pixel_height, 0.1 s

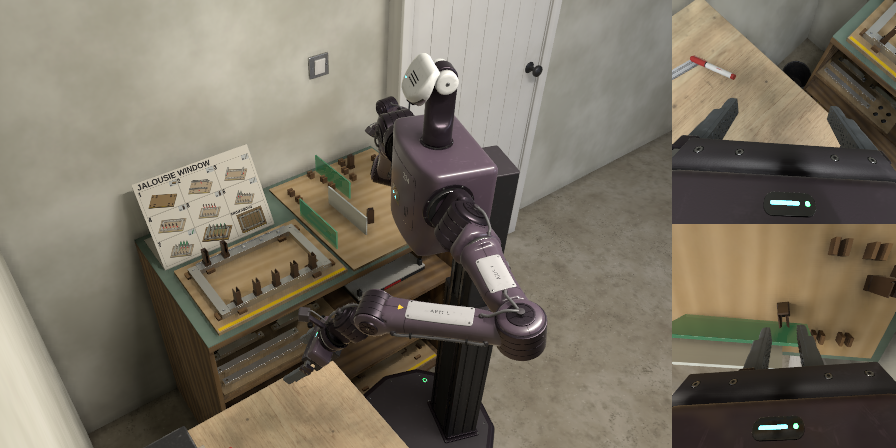R 162 1308 2023, 0 100 0, -71 0 70, 30. L -112 1159 936, -62 77 17, 27 0 96, 110. Base. Camera 1425, -1 63 78, 100 2 0

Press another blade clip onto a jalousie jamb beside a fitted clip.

R384163083500499500500 B500500500
